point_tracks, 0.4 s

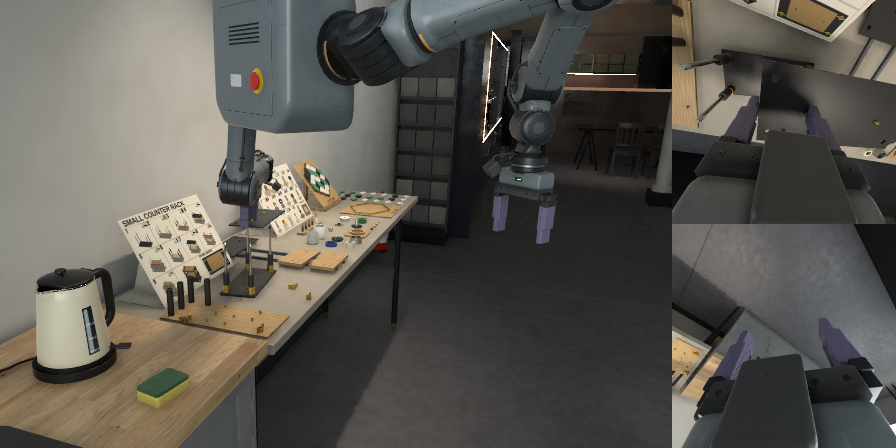R 372 13 1091, -2 96 26, 57 22 -79, 94. L -296 -12 1838, -10 93 35, 22 -33 92, 68. Base. Camera 690, 2 -96 -26
0: (525.8, 170.7, 1.060)
1: (496.5, 223.2, 1.136)
2: (544.1, 236.5, 1.046)
10: (249.4, 185.7, 1.796)
11: (252.5, 215.3, 1.879)
12: (243.0, 223.6, 1.798)
base: (0.000, 0.000, 0.000)

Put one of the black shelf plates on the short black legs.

0: (525.8, 170.6, 1.060)
1: (496.5, 223.1, 1.136)
2: (544.0, 236.4, 1.046)
10: (249.4, 185.2, 1.795)
11: (252.1, 215.1, 1.874)
12: (243.6, 222.7, 1.803)
base: (-0.002, -0.092, 0.084)
